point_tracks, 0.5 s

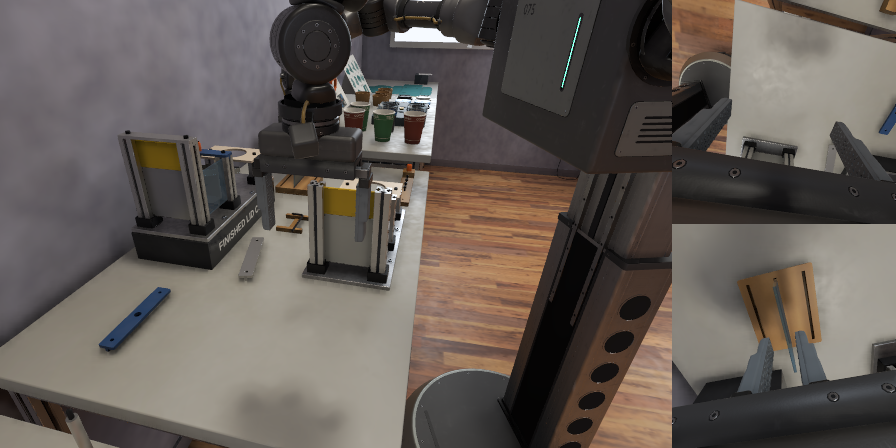R -116 -247 1231, 0 88 47, 97 11 -21, 26. L -29 0 496, 0 88 47, -97 -12 21, 110. Base. Camera 1301, 1 -88 -47
0: (296.5, 105.4, 1.175)
1: (291.2, 144.0, 1.236)
2: (305.1, 145.0, 1.227)
10: (309.8, 129.0, 0.439)
11: (264.5, 217.4, 0.510)
12: (362.9, 229.5, 0.482)
base: (0.000, 0.000, 0.000)

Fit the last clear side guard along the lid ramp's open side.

0: (296.3, 116.8, 1.188)
1: (291.1, 154.4, 1.250)
2: (304.8, 155.5, 1.240)
10: (309.7, 128.8, 0.440)
11: (264.4, 217.2, 0.510)
12: (362.8, 229.3, 0.482)
